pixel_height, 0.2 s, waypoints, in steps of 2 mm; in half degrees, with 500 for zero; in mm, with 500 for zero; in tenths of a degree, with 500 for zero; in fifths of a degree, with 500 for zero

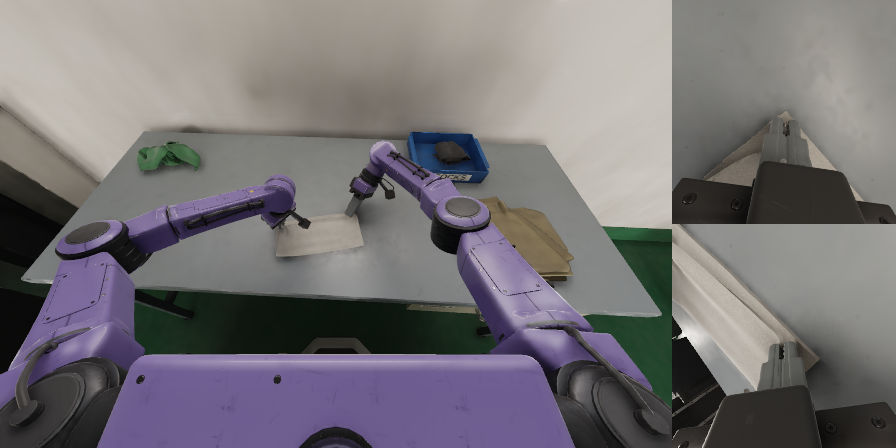R 48 627 450, -45 79 -42, 49 61 62, 3. L -190 625 406, -23 95 20, 64 -1 76, 4. Base. Head 0 57. Camera 1452, 0 84 54, 100 0 0

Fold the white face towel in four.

R350210412504500497499 L277220413499499501496 B499500500
